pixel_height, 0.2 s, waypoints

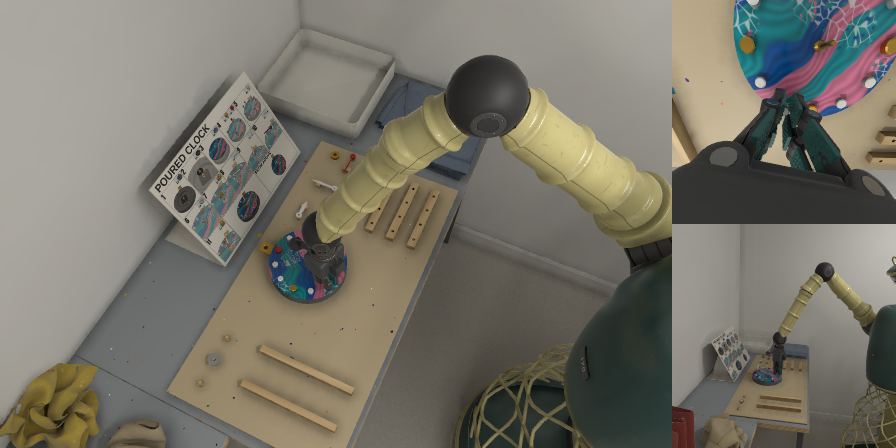R -38 1251 594, 1 100 0, 65 -1 76, 8. Base. Camera 1336, -1 86 51, 100 1 0

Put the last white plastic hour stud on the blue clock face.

R325279078500500500492 B500500500
